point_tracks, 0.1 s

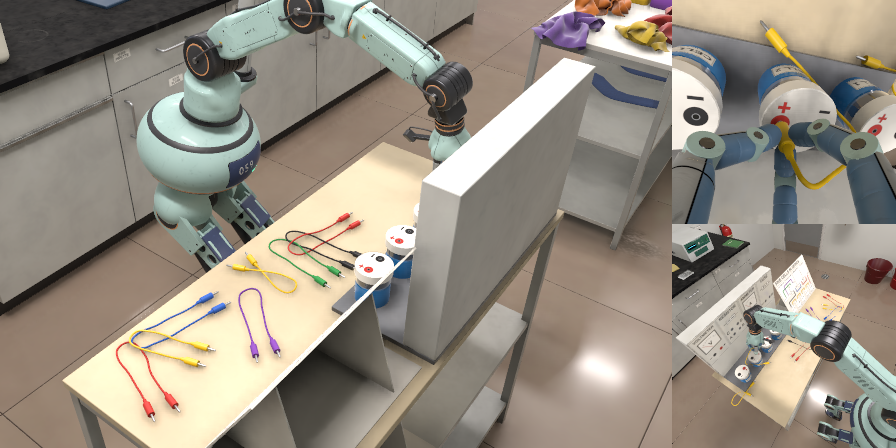R 257 -93 1530, 16 69 71, 78 -52 33, 7, tips 0 -11 144, 11 6 145, -9 6 144. Base. Camera 984, 2 -79 -61
0: (449.5, 137.9, 1.445)
1: (447.5, 183.5, 1.525)
2: (456.4, 177.3, 1.534)
3: (0.000, -0.011, 0.144)
4: (0.011, 0.006, 0.145)
5: (-0.009, 0.006, 0.144)
base: (0.000, 0.000, 0.000)

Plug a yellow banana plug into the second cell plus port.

0: (449.5, 139.8, 1.447)
1: (447.9, 184.9, 1.527)
2: (455.9, 179.4, 1.535)
3: (0.000, 0.005, 0.134)
4: (-0.011, -0.007, 0.129)
5: (0.012, -0.004, 0.129)
